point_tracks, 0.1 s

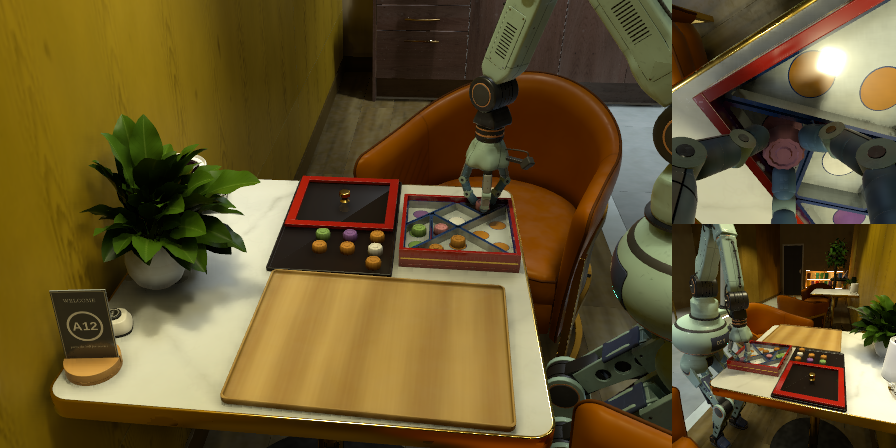R 323 -50 1542, 2 87 50, -92 21 -33, 25, tips 0 -21 146, 18 10 147, -18 10 146. Base. Camera 1538, -2 -86 -50
0: (487.1, 149.8, 1.482)
1: (491.0, 198.0, 1.549)
2: (473.5, 202.1, 1.534)
3: (0.000, -0.021, 0.146)
4: (0.018, 0.010, 0.147)
5: (-0.018, 0.010, 0.146)
base: (0.000, 0.000, 0.000)

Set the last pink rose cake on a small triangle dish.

0: (487.1, 149.7, 1.482)
1: (491.0, 197.9, 1.549)
2: (473.6, 202.1, 1.534)
4: (0.018, 0.011, 0.147)
5: (-0.018, 0.011, 0.146)
